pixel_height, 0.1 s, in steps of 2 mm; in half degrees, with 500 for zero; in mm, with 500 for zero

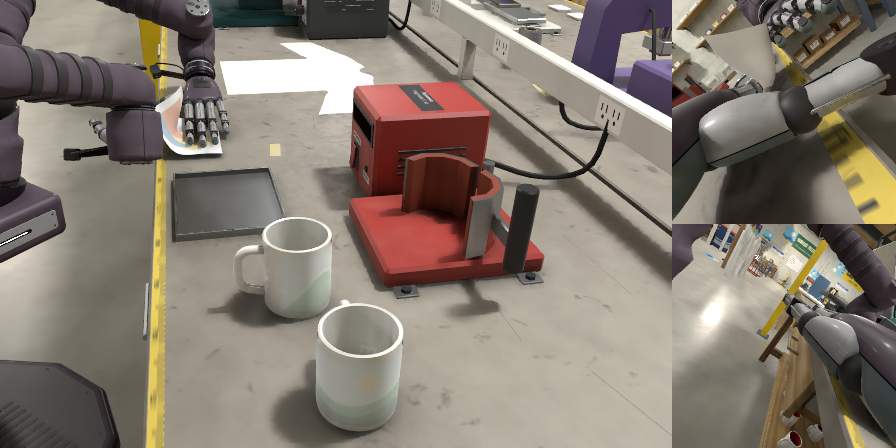R -361 516 1051, -20 89 42, -23 -46 86, 32, tips 61 118 82, 27 160 110, 4 170 117, -18 161 111, -42 137 96. L -262 541 1214, 8 94 -34, -18 35 92, 114, tips 139 3 33, 27 -160 109, 5 -172 115, -18 -161 112, -41 -136 96. Camera 1366, 1 50 87, 100 -3 0

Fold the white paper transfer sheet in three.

R131166431497500509500t500500500i500500500m500500500r500500500l499499500 L198151411502500501500t500500500i500500501m500501501r500499499l500499499
